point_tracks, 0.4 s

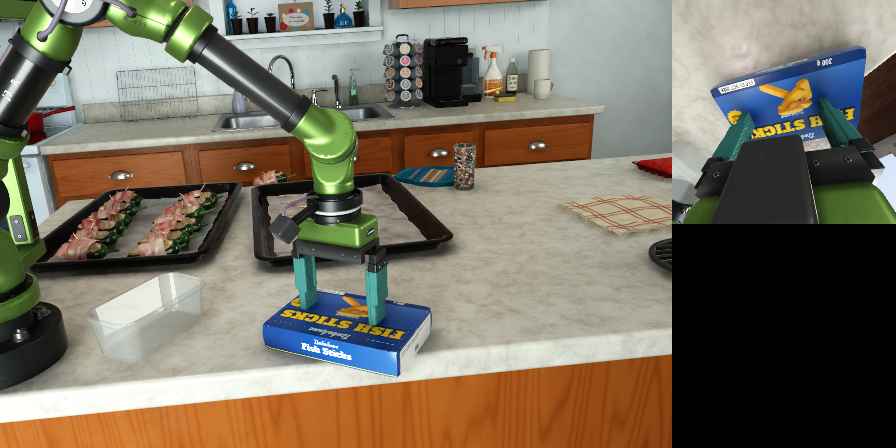R 7 106 774, 6 95 32, 85 12 -51, 94. Camera 1335, -6 -95 -32
0: (334.9, 216.7, 0.736)
1: (304.6, 295.6, 0.803)
2: (379.1, 312.1, 0.745)

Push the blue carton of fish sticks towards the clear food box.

0: (300.6, 228.5, 0.719)
1: (277.2, 305.4, 0.794)
2: (342.2, 329.0, 0.722)
